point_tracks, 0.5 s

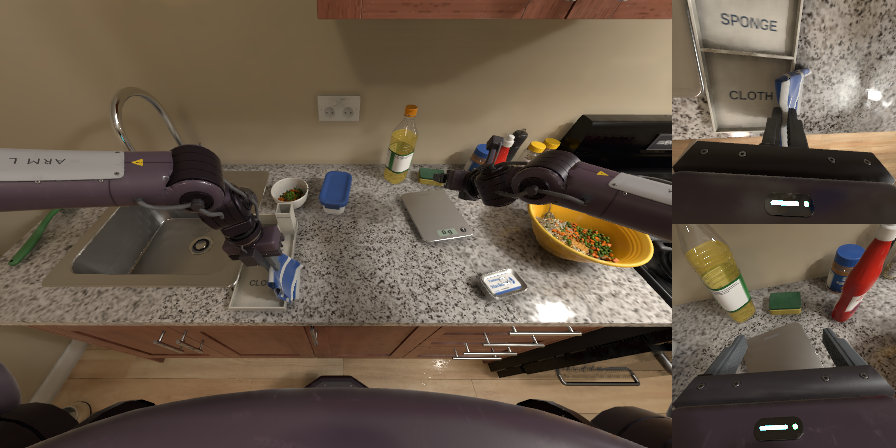R 344 -129 642, 11 -26 96, 99 11 -9, 100. L -154 101 543, 18 63 76, 98 -12 -14, 8. Base. Head 0 50. Camera 578, 0 -64 -77
0: (475.2, 181.4, 0.527)
1: (433.4, 176.2, 0.647)
2: (476.8, 180.0, 0.636)
10: (248.2, 235.6, 0.453)
11: (277.1, 264.1, 0.541)
12: (266.2, 265.2, 0.545)
base: (0.000, 0.000, 0.000)
head: (-0.001, 0.873)

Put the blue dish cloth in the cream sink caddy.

0: (475.0, 181.5, 0.527)
1: (433.2, 176.2, 0.647)
2: (476.6, 180.1, 0.637)
10: (231.6, 241.9, 0.467)
11: (266.8, 267.5, 0.553)
12: (256.7, 269.1, 0.559)
